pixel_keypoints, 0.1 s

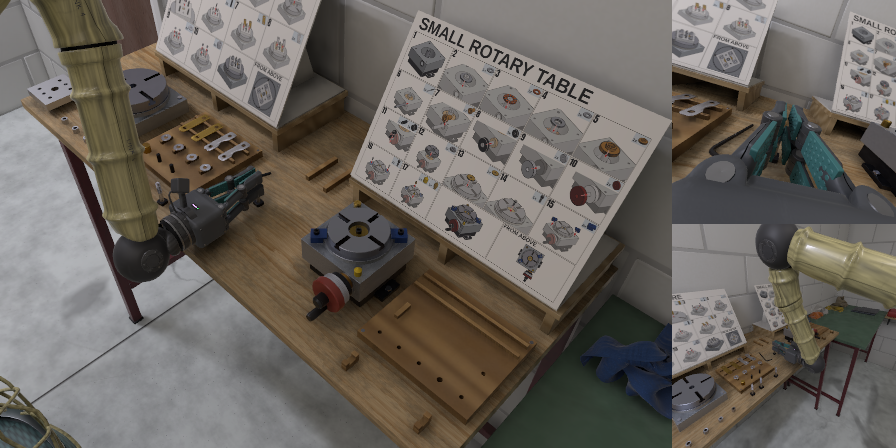R -152 -71 1096, 69 -53 49, 72 50 -48, 7. Base. Camera 1650, 0 -70 -71

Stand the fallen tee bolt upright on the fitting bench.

R361491500411435499419443501 B500500500
